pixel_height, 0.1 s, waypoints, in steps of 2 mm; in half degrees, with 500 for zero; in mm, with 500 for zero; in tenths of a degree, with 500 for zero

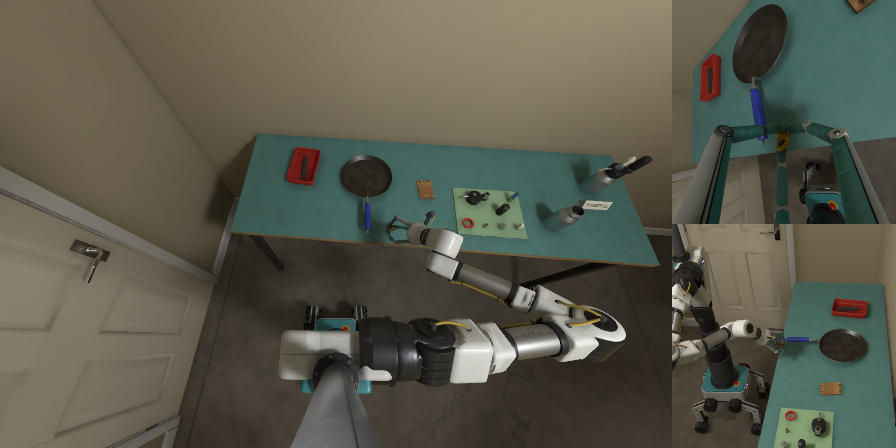R 221 956 418, -38 76 52, 44 64 -62, 10, tips 0 -9 197, 6 5 198, -17 5 201. Base. Camera 1904, -1 91 41, 100 1 0

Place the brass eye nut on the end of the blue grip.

R388227474527492497490t500510496i485495494m529490488 B500500500
